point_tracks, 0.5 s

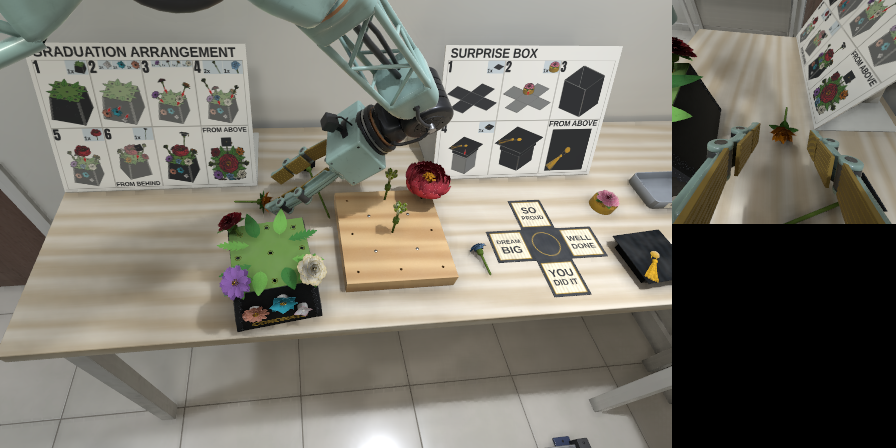R -117 -73 806, -76 37 53, 3 -80 60, 77. Base. Camera 671, 6 -60 -80
0: (321.9, 162.8, 0.743)
1: (277.2, 206.3, 0.777)
2: (282.5, 172.4, 0.836)
base: (0.000, 0.000, 0.000)

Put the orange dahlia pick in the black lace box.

0: (309.6, 175.6, 0.766)
1: (264.5, 215.3, 0.799)
2: (271.8, 181.6, 0.857)
